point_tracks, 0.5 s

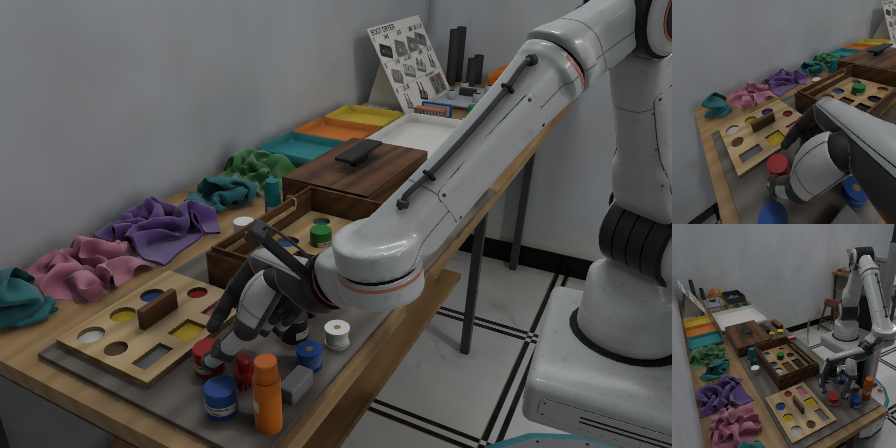R -157 149 777, -66 71 26, -12 -44 89, 31, tips 21 30 177, 22 103 178, 9 61 105, -14 57 93, -30 55 84. Camera 536, 1 -90 -44
0: (272.5, 274.3, 0.746)
1: (213.8, 349.3, 0.755)
2: (216.0, 325.5, 0.800)
3: (0.021, 0.030, 0.177)
4: (0.022, 0.103, 0.178)
5: (0.009, 0.061, 0.105)
6: (-0.014, 0.057, 0.093)
7: (-0.030, 0.055, 0.084)

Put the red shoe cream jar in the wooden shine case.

0: (273.4, 280.5, 0.751)
1: (215.4, 355.4, 0.760)
2: (217.3, 331.3, 0.805)
4: (0.021, 0.102, 0.178)
